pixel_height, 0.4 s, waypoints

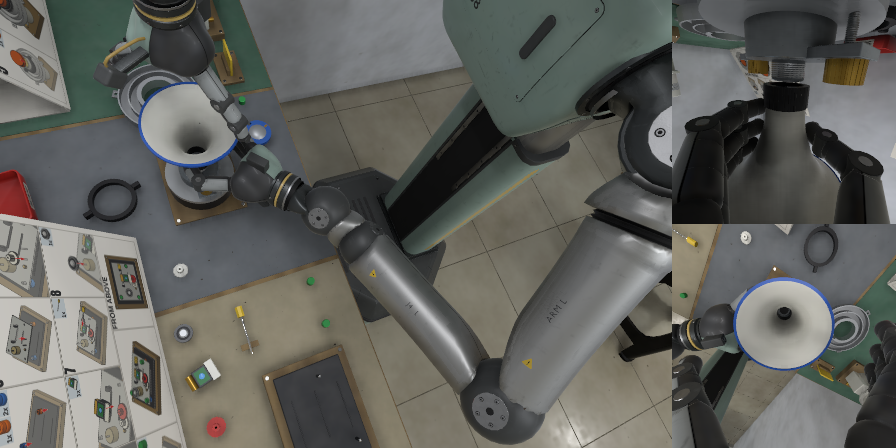R -101 503 352, 0 100 0, -85 0 53, 126, tips 0 -92 135, 23 90 136, 0 91 136, -23 90 136. L -100 632 352, -89 11 45, -46 -4 -89, 38, tips 0 29 145, 23 -25 147, 0 -27 147, -23 -34 146. Base. Camera 766, 19 92 35, 98 -20 0

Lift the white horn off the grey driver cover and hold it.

Rt500500500i500500500m500500500r500500500 L203155148500497500486t500491498i500505499m500506499r500505499 B500500500
